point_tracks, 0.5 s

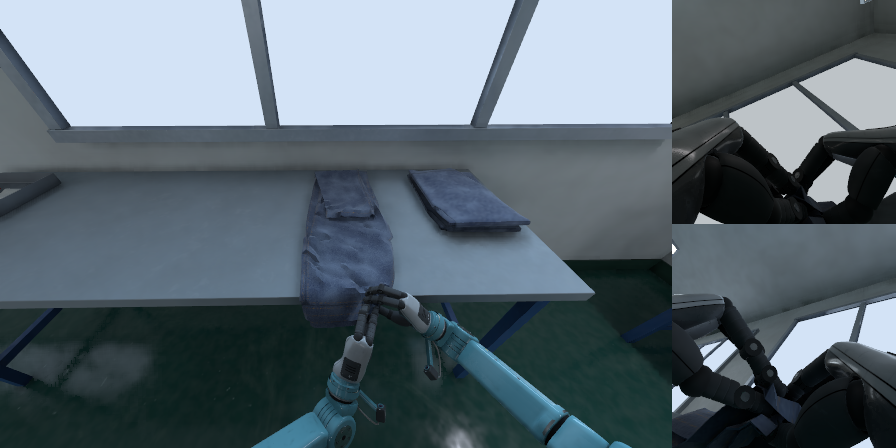R 80 185 533, -91 -7 41, -19 -81 -56, 3, tips 15 40 123, 20 57 125, 4 58 124. L 81 198 503, 37 -61 70, 0 75 66, 0, tips 15 -37 125, 22 -51 126, 2 -49 125. Base. Head 0 40. Camera 490, 0 -77 -64
0: (422.6, 312.8, 0.483)
1: (369.1, 303.6, 0.539)
2: (368.1, 297.6, 0.526)
3: (0.015, 0.040, 0.123)
4: (0.020, 0.057, 0.125)
5: (0.004, 0.058, 0.124)
10: (354.2, 368.0, 0.419)
11: (370.5, 313.3, 0.510)
12: (371.4, 308.9, 0.496)
13: (0.015, -0.037, 0.125)
14: (0.022, -0.051, 0.126)
15: (0.002, -0.049, 0.125)
base: (0.000, 0.000, 0.000)
head: (0.000, 0.699)

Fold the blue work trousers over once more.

0: (422.6, 312.7, 0.483)
1: (369.1, 303.2, 0.538)
2: (368.2, 298.0, 0.527)
3: (0.018, 0.063, 0.113)
4: (0.020, 0.041, 0.118)
5: (0.004, 0.050, 0.121)
10: (352.9, 373.4, 0.404)
11: (369.7, 317.2, 0.498)
12: (371.1, 310.4, 0.478)
13: (0.015, -0.034, 0.124)
14: (0.021, -0.062, 0.125)
15: (0.004, -0.061, 0.126)
